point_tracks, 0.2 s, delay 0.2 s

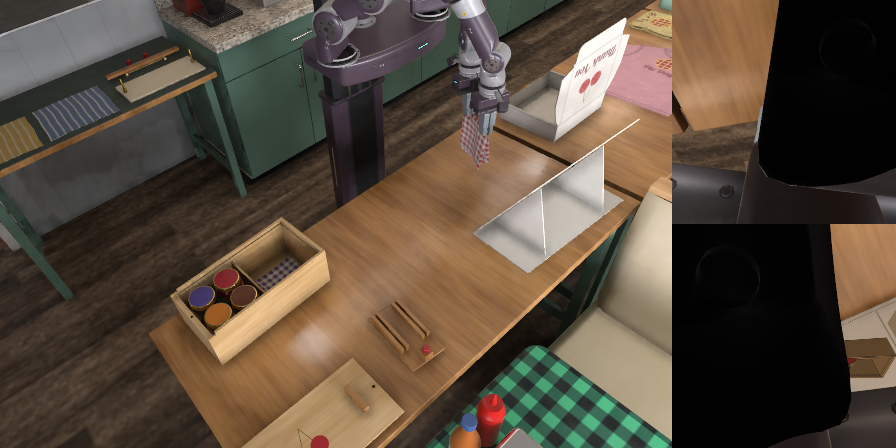R 433 -274 1450, 10 68 73, 95 -29 14, 8. L 403 -344 1521, 13 74 66, -95 29 -14, 3. Base. Camera 1092, -10 -69 -71
0: (489.8, 92.0, 1.363)
1: (480.4, 129.3, 1.448)
2: (489.0, 126.8, 1.452)
10: (469.9, 72.5, 1.442)
11: (464.5, 110.6, 1.520)
12: (471.3, 108.7, 1.523)
base: (0.000, 0.000, 0.000)

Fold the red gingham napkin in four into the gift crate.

0: (477.4, 88.6, 1.345)
1: (468.2, 126.1, 1.432)
2: (477.6, 124.6, 1.433)
10: (464.8, 67.9, 1.426)
11: (459.0, 105.9, 1.507)
12: (465.6, 104.8, 1.507)
